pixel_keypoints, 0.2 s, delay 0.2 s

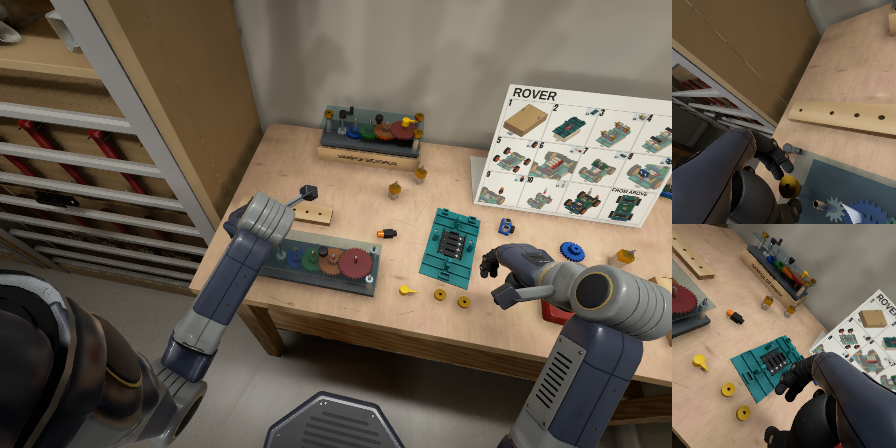R 291 112 581, 0 57 82, -5 -82 57, 36, tips 15 21 124, 24 72 126, 6 72 125, -10 40 66, -21 39 59. L -169 35 708, 0 58 81, 65 62 -44, 29, tips 15 -25 124, 24 -69 125, 6 -69 125, -10 -41 63, -22 -40 56. Base. Head 12 55. Camera 685, 0 -57 -82

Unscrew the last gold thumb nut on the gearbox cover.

R688541500t500499500i500500500r500500500l500500500 L412471495423534491425508501t500500500i500500500m500500500r500500502l500500502 B500500500 E500500
